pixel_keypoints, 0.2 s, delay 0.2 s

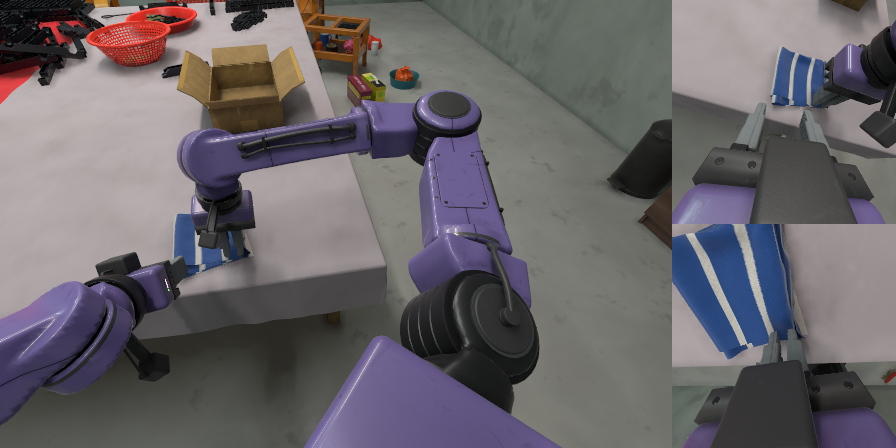R -196 44 610, -9 66 74, 97 -12 23, 13. L -266 72 483, -16 -12 98, 96 -26 12, 50. Camera 510, 0 -68 -74

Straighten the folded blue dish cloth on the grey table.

R397469521397536518415533518 L284612500
